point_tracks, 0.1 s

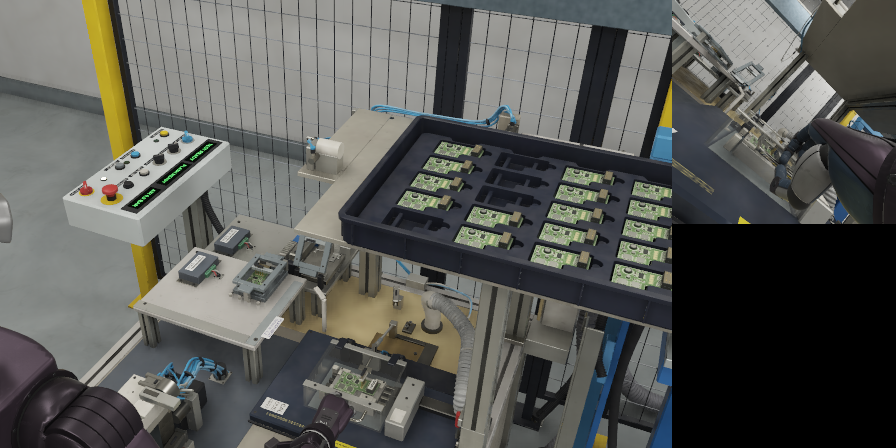R 4 373 1460, 27 28 92, 31 -93 19, 0, tips 15 29 91, 16 44 92, 6 38 52, -8 36 47, -19 35 43. Camera 1212, 0 -82 -57
0: (319.4, 408.3, 1.349)
1: (335.6, 416.4, 1.458)
2: (338.8, 406.5, 1.461)
3: (0.015, 0.029, 0.091)
4: (0.016, 0.044, 0.092)
5: (0.006, 0.038, 0.052)
6: (-0.008, 0.036, 0.047)
7: (-0.019, 0.035, 0.043)

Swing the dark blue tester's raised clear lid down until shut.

0: (319.0, 410.0, 1.352)
1: (335.4, 417.9, 1.460)
2: (338.6, 408.0, 1.464)
3: (0.016, 0.040, 0.084)
4: (0.018, 0.034, 0.086)
7: (-0.018, 0.035, 0.043)
